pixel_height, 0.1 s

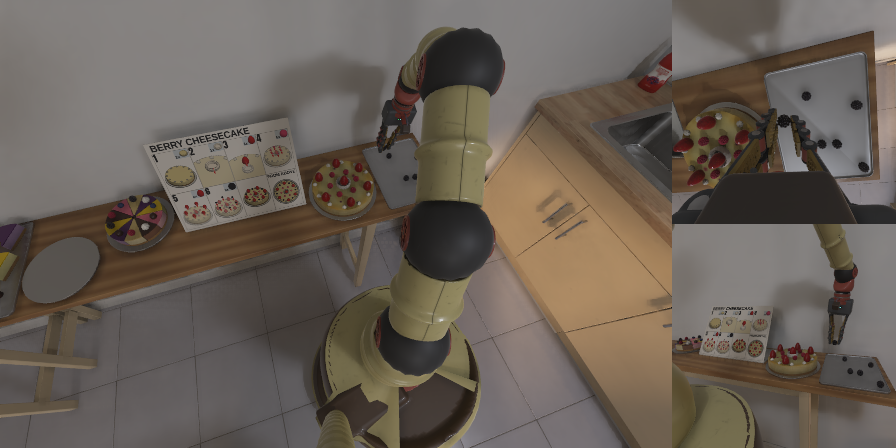R 175 748 748, -13 99 10, 98 11 15, 21. Base. Camera 865, 0 87 49, 100 0 0

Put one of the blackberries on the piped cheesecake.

R381144122500500500496 B500500500
